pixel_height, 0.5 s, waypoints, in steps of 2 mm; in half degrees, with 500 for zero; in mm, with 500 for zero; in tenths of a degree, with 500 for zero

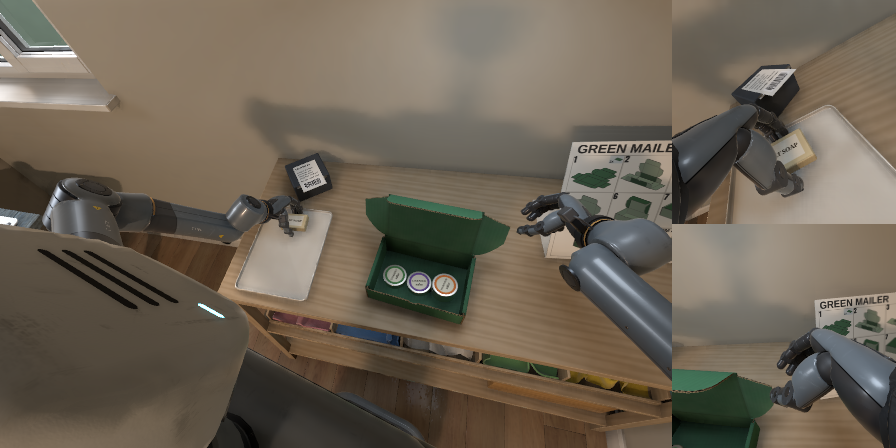R 305 640 408, -53 79 31, 54 3 84, 29, tips 16 24 124, 26 69 125, 6 70 125, -13 40 66. L -260 845 606, 18 98 -4, -18 -1 -98, 65, tips 17 -6 124, 27 -87 125, 6 -88 124, -13 -40 67. Base. Camera 1649, -12 82 56, 99 15 0

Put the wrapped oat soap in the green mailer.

R527220505500500500501t500500500i500500500m500500500r500500500 L293220402500500500478t500491500i499510500m500510500r500500500 B500500500
